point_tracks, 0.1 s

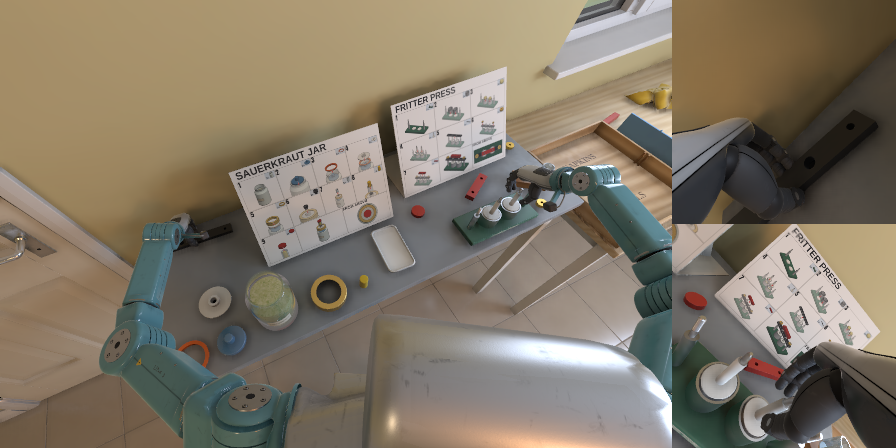R 522 -85 904, 7 45 89, -40 -80 44, 34, tips 15 22 124, 21 71 126, 4 72 125. L -442 42 981, 2 51 86, 37 79 -48, 24, tips 14 -25 124, 21 -63 125, 5 -64 125. Base. Camera 846, -4 -54 -84
0: (537.1, 168.0, 0.798)
1: (522.6, 200.6, 0.892)
2: (510.3, 186.4, 0.916)
3: (0.015, 0.022, 0.124)
4: (0.021, 0.071, 0.126)
5: (0.004, 0.072, 0.125)
10: (175.8, 216.0, 0.878)
11: (194.5, 242.1, 0.971)
12: (192.3, 230.7, 0.992)
13: (0.014, -0.025, 0.124)
14: (0.021, -0.063, 0.125)
15: (0.005, -0.064, 0.125)
base: (0.000, 0.000, 0.000)

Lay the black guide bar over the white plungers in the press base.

0: (537.6, 166.5, 0.794)
1: (523.0, 199.4, 0.889)
2: (510.6, 185.2, 0.912)
3: (0.015, 0.023, 0.124)
4: (0.021, 0.072, 0.125)
10: (176.1, 215.8, 0.878)
11: (194.3, 239.9, 0.975)
12: (192.8, 232.3, 0.989)
13: (0.018, -0.056, 0.113)
14: (0.020, -0.044, 0.118)
15: (0.005, -0.054, 0.121)
